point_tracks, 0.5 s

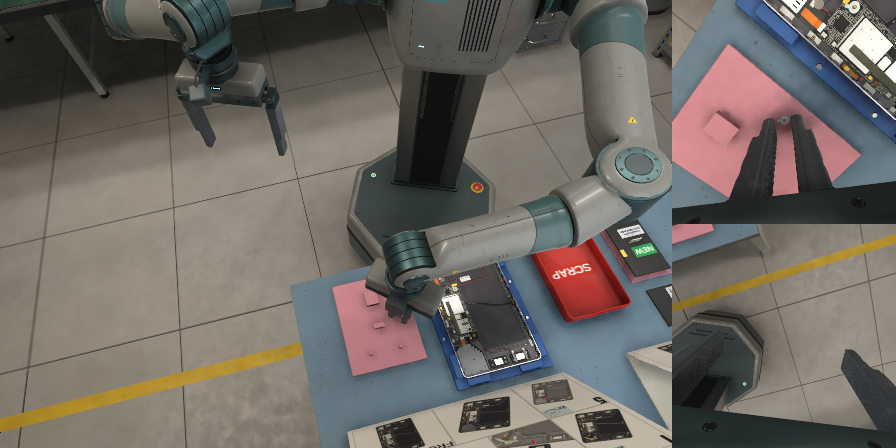R -165 -149 797, 7 50 86, -98 -14 16, 128. L 128 181 879, 7 49 87, 87 39 -29, 17. Base. Camera 882, -7 -50 -86
0: (225.7, 91.6, 0.694)
1: (283.3, 146.0, 0.785)
2: (206.7, 137.2, 0.809)
10: (402.4, 291.4, 0.775)
11: (407.1, 316.9, 0.874)
12: (390.1, 308.6, 0.885)
base: (0.000, 0.000, 0.000)

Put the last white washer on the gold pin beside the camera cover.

0: (225.8, 91.5, 0.693)
1: (283.4, 146.0, 0.785)
2: (206.7, 137.1, 0.809)
10: (402.3, 293.1, 0.782)
11: (406.4, 317.8, 0.881)
12: (390.9, 310.3, 0.891)
